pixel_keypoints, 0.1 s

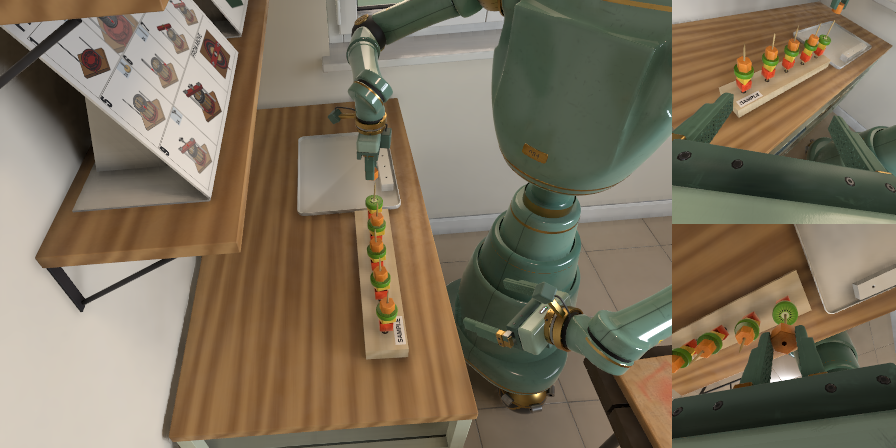R 83 -127 1152, 6 70 72, 18 -71 68, 26. L 279 144 875, -58 -13 81, 73 -52 44, 110. Camera 1719, -6 -69 -72

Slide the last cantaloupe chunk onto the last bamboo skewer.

R535357501534428503537412499 L715647500
